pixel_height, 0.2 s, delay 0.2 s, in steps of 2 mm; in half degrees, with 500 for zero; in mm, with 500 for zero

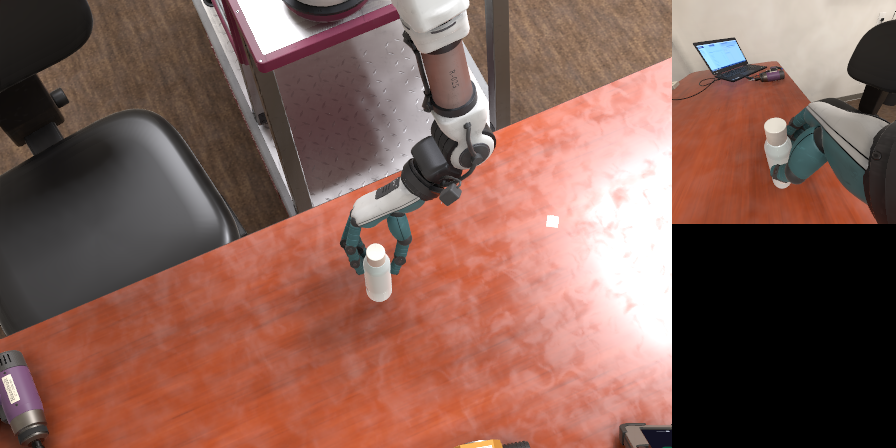R -51 1484 573, -6 80 -60, -99 0 10, 32, tips 15 21 124, 22 69 126, 4 67 126, -12 62 122. Camera 2326, -7 92 39, 100 7 0

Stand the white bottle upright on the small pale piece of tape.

R381252439500500500486t501512498i500493498m500495499r500501500
